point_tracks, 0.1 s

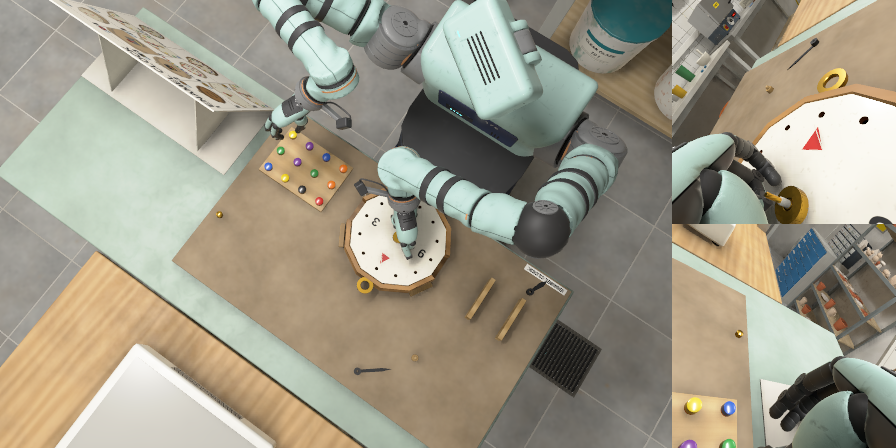R -96 -188 1229, -1 24 97, -97 25 -7, 24, tips 12 21 105, 18 57 105, 3 58 106. L 136 31 1278, -1 24 97, -30 -93 23, 25, tips 14 -14 90, 13 -65 92, 5 -36 62. Base. Camera 1289, 1 -24 -97
0: (283.9, 105.2, 1.112)
1: (298.5, 128.1, 1.230)
2: (277.6, 133.2, 1.227)
3: (0.012, 0.021, 0.105)
4: (0.018, 0.057, 0.105)
5: (0.003, 0.058, 0.106)
10: (406.4, 223.8, 1.162)
11: (395.8, 227.7, 1.283)
12: (402.7, 247.3, 1.273)
13: (0.014, -0.014, 0.090)
14: (0.013, -0.065, 0.092)
15: (0.005, -0.036, 0.062)
base: (0.000, 0.000, 0.000)

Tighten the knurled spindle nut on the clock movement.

0: (283.9, 105.1, 1.112)
1: (298.6, 128.0, 1.230)
2: (277.5, 133.2, 1.227)
3: (0.013, 0.021, 0.105)
5: (0.004, 0.058, 0.106)
10: (406.3, 223.7, 1.162)
11: (391.6, 230.0, 1.282)
12: (406.6, 244.9, 1.275)
13: (0.014, -0.013, 0.090)
14: (0.013, -0.065, 0.091)
